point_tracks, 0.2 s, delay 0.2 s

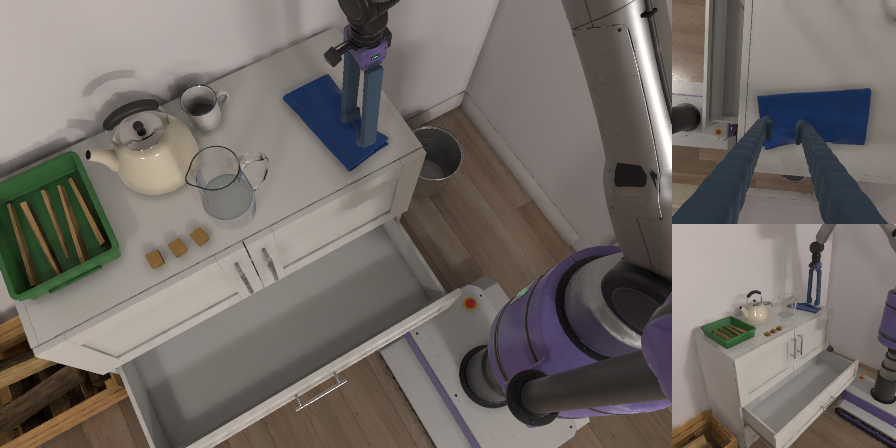R 53 -236 1279, -1 37 93, -47 -82 33, 48. Camera 2021, 1 -37 -93
0: (359.8, 93.6, 1.167)
1: (364.2, 134.7, 1.268)
2: (350.4, 113.0, 1.290)

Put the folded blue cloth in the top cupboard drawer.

0: (360.2, 98.6, 1.163)
1: (366.7, 137.9, 1.265)
2: (348.9, 118.2, 1.285)
